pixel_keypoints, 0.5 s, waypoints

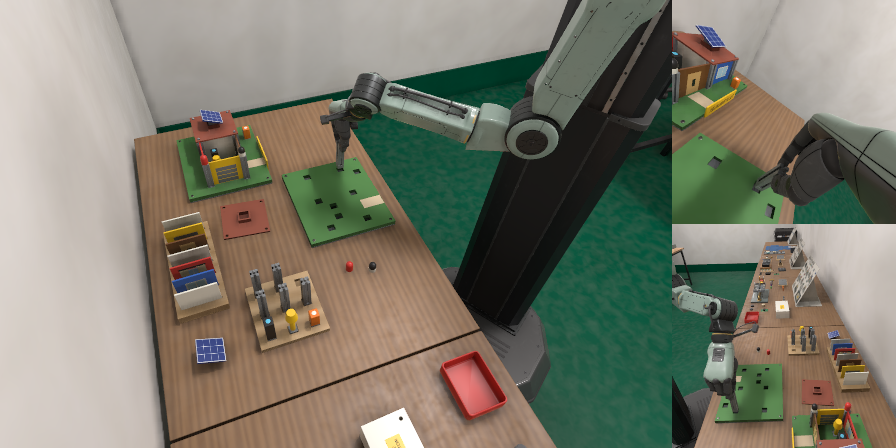R 13 -222 1205, -2 64 77, -29 -74 60, 4, tips 19 40 148, 21 70 150, 8 54 76, -14 52 67. Base. Camera 1675, 1 -66 -75

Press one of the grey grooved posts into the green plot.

R505322503505380505503375501t501514496i502485495m500500500r500499501 B500500500
